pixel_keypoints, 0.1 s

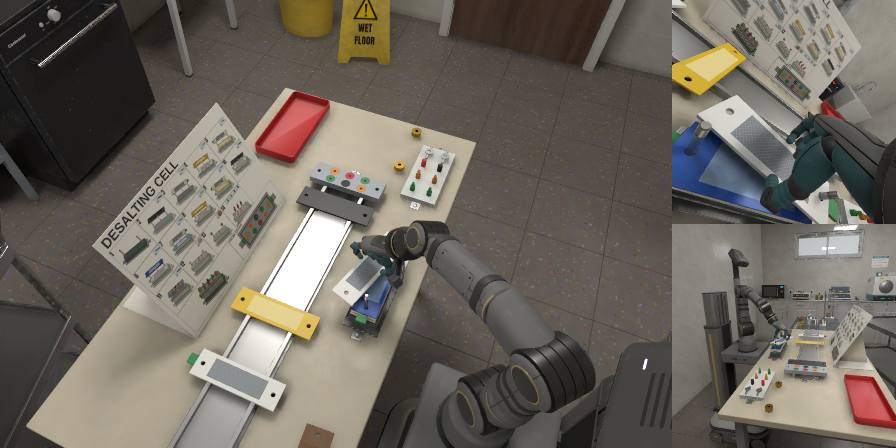R 76 90 1119, 0 59 81, -76 -52 39, 32, tips 13 9 93, 13 70 93, 5 37 56. Base. Camera 1033, 0 -60 -80

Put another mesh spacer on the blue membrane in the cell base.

R537508491541564494528550489t500506499i501494498m500500499
